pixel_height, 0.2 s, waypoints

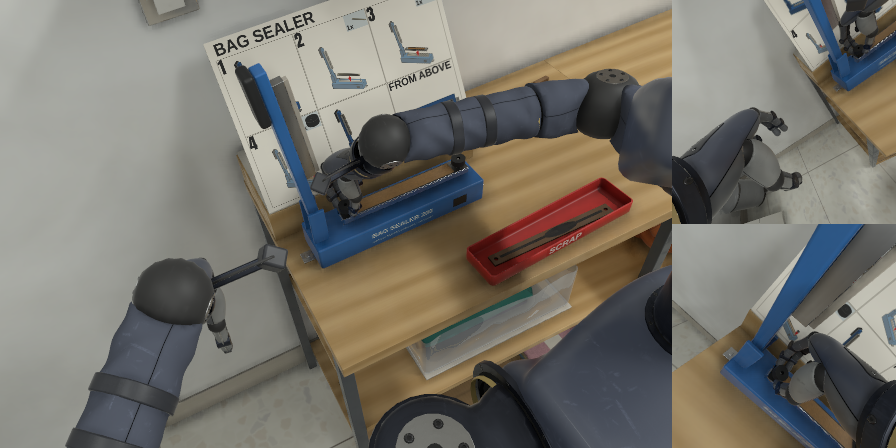R -73 721 684, 0 100 -1, -59 1 80, 19, tips 14 30 124, 24 65 125, 6 64 124, -10 40 62, -21 40 55. L -236 626 411, 0 100 0, 41 0 -91, 70, tips 15 -5 124, 24 -89 125, 7 -89 125, -10 -40 66, -21 -39 60. Base. Camera 810, -9 74 66, 99 12 0

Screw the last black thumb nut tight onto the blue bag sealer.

R344204089501557500502t501499500i500503500m500502500r500500501l500500501 L216317184500500500501t500500500i500501500m500501500r500500500l500500499 B500500500
